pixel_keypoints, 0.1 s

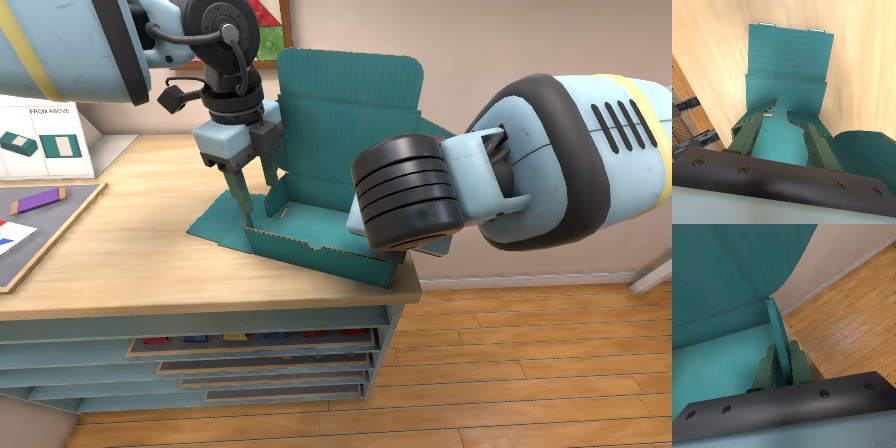R 93 17 399, 20 18 96, 94 25 -24, 18. L -120 -51 409, 0 69 72, 42 -65 63, 58. Base. Head -3 46. Camera 1181, 0 -70 -72

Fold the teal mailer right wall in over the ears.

R560504506549509505571517507 L403340508438432509406477502 B500500500
